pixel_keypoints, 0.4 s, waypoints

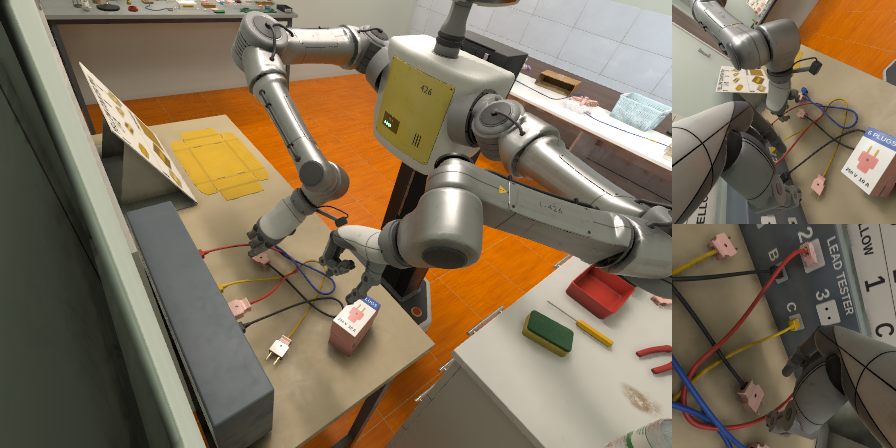R -174 52 824, -50 39 77, -61 47 -64, 32, tips 13 18 134, 16 84 135, 7 47 80, -11 44 71. L 10 99 583, -36 78 52, 56 62 -55, 29, tips 13 -19 134, 16 -82 136, 7 -47 80, -11 -44 71. Base. Camera 686, 14 -73 -67

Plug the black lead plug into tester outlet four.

R442517540432537533418551540t500500500i500500500m500500500r500500500 L534504500514603498496569502t500500500i500500500m500500500r500500500 B500500500
